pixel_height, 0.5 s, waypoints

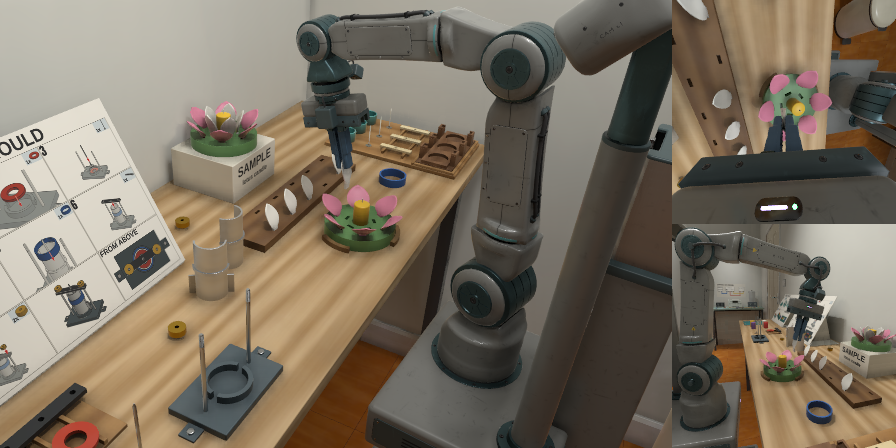R 48 516 1060, 23 97 -11, 86 -26 -43, 4. Camera 649, 3 52 85, 100 -6 0

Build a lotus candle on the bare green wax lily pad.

R343186085499500500501
